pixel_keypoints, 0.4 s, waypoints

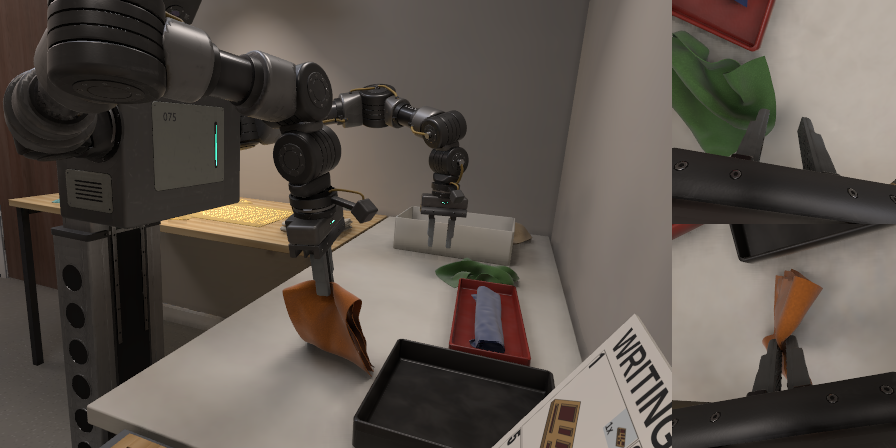R -17 95 694, 11 92 37, -33 38 -86, 7. L 264 47 1141, -6 97 22, -99 -8 11, 34. Base. Camera 1161, 5 -97 -22

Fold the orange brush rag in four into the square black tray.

R489446504496556487494564490 L607457500 B500500500
